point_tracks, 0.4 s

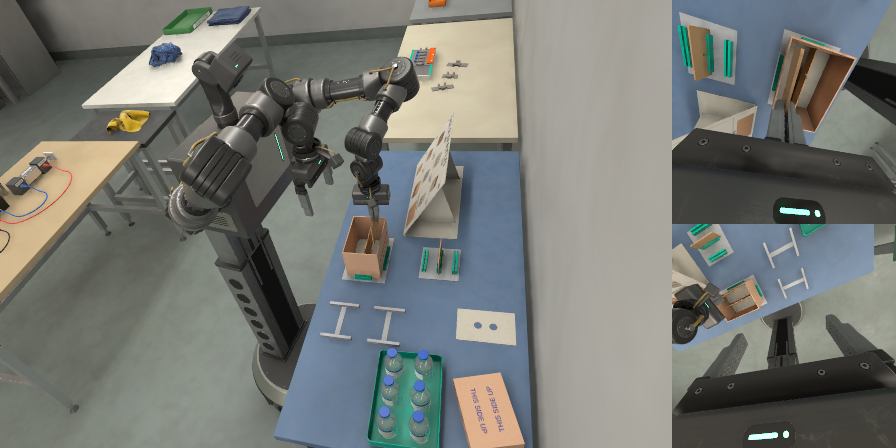R -42 -72 1131, 17 71 69, -40 69 -61, 110. L 126 -22 1457, 18 71 68, -96 -1 27, 2. Base. Camera 1222, -17 -71 -69
0: (308.0, 155.4, 1.049)
1: (328.8, 178.0, 1.171)
2: (306.8, 211.7, 1.092)
10: (369.3, 187.7, 1.376)
11: (370.5, 216.1, 1.460)
12: (377.4, 216.2, 1.455)
base: (0.000, 0.000, 0.000)

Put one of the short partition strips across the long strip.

0: (308.2, 155.4, 1.049)
1: (329.0, 177.9, 1.171)
2: (307.0, 211.6, 1.092)
10: (357.0, 186.7, 1.378)
11: (359.2, 216.3, 1.459)
12: (364.8, 214.0, 1.462)
